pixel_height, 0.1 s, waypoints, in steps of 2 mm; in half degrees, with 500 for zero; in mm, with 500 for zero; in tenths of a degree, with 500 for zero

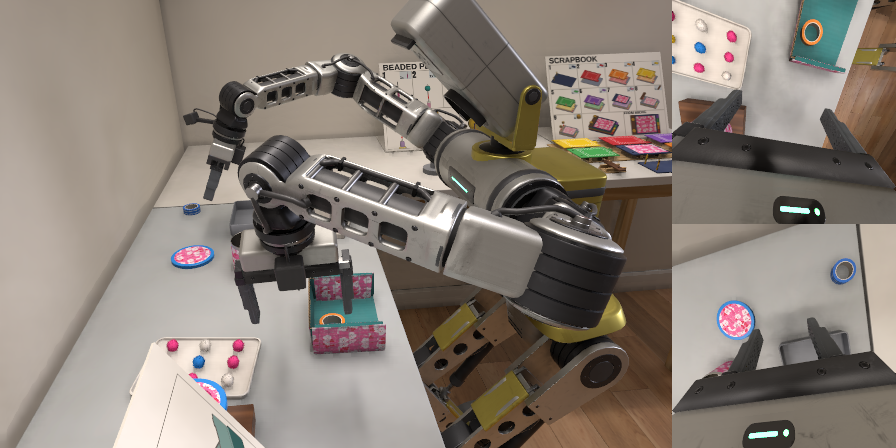R -287 409 1021, -38 92 -2, -8 -1 100, 63. L -55 381 527, 6 98 21, 100 -7 5, 110. Base. Camera 1321, -1 44 90, 100 3 0

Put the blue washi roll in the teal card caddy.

R190177448500500509505 L300307470500500500500 B500500500
